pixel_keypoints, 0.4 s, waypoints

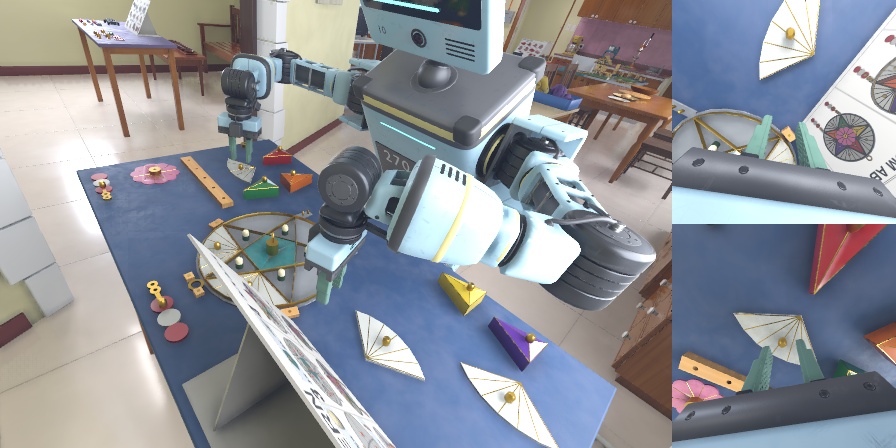R -284 -202 979, -14 80 58, 99 17 0, 34. L -11 108 550, -14 80 58, -49 45 -75, 34. Base. Camera 495, 14 -80 -58

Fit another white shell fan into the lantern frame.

R404339500396396500414401500 L560545472545646472540608480 B500500500
